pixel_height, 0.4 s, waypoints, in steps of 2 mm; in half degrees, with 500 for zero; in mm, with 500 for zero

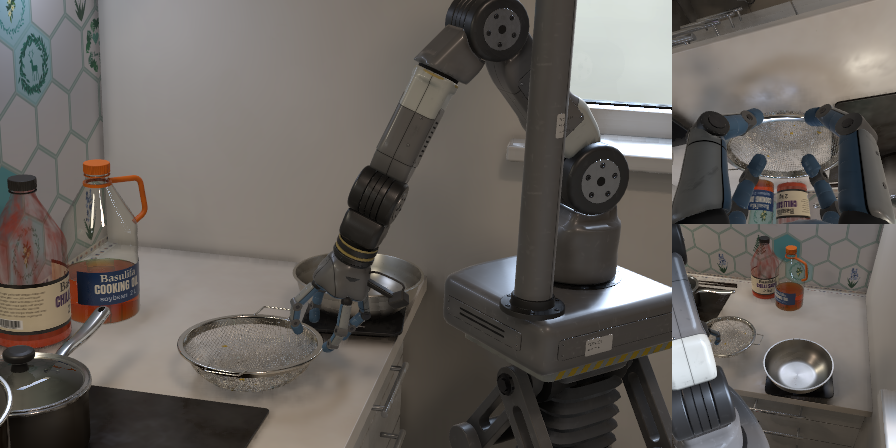R -6 635 1503, -32 94 15, -90 -25 -34, 56, tips 0 -35 123, 34 0 123, 0 35 123, -35 0 123. Camera 1587, 1 30 95, 100 -2 0

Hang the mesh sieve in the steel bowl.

R308360449500499500499t500500500i501500499m500500500r500500500
